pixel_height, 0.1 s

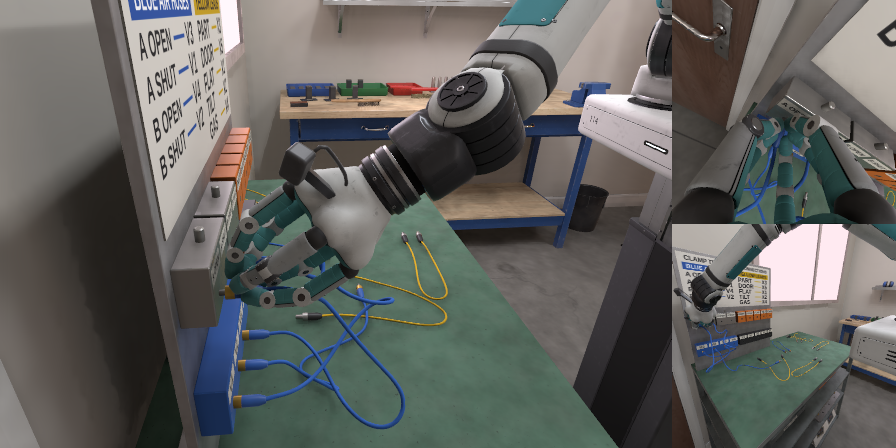R -83 234 353, -81 58 -8, 9 25 96, 11, tips 0 -13 147, 12 -4 147, 7 10 147, -7 13 148, -14 -6 148. Base. Camera 520, 0 45 90, 100 -1 0

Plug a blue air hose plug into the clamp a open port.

R247275287498500511504t500500500i499500500m500500500r495466482l523528477 B500500500
